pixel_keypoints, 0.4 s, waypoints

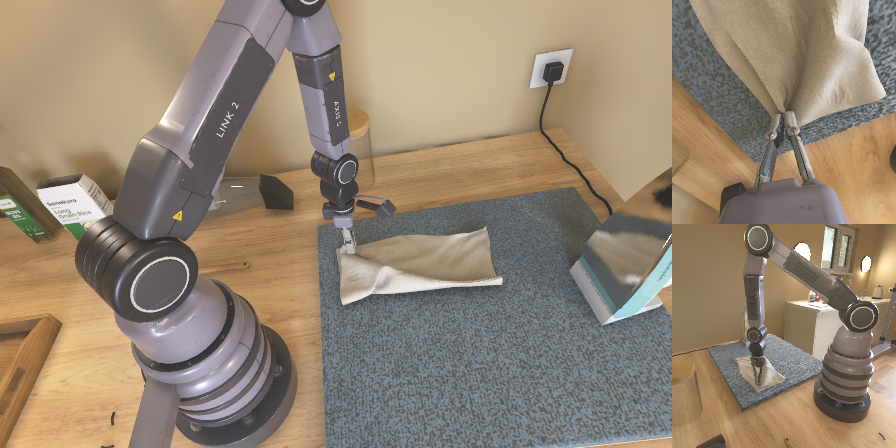R 30 40 793, 16 68 71, -15 73 -67, 2. Camera 651, -15 -69 -71

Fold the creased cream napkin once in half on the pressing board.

R505468508516520515512543501
